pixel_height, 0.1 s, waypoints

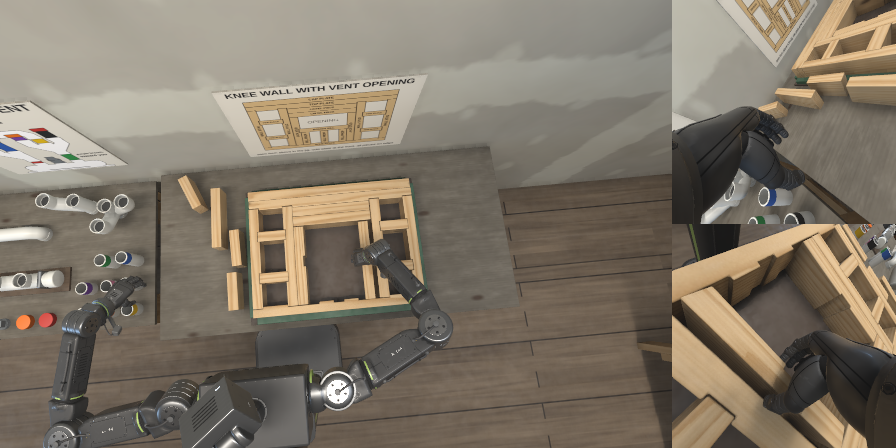R 112 1363 139, 38 92 11, -91 39 -15, 49, tips 12 9 104, 18 70 106, 3 70 105, -10 70 103, -23 71 92. L -657 1211 16, 1 100 0, -39 0 -92, 48, tips 13 -9 104, 18 -70 105, 3 -69 105, -10 -70 102, -23 -72 92. Base. Camera 1460, 0 98 20, 100 0 0

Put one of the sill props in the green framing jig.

R368259104500500501499t500500500i500500500m500500500r500500500l500501500 L137293249500499500501t500500500i499499500m500499500r500499500 B500500500
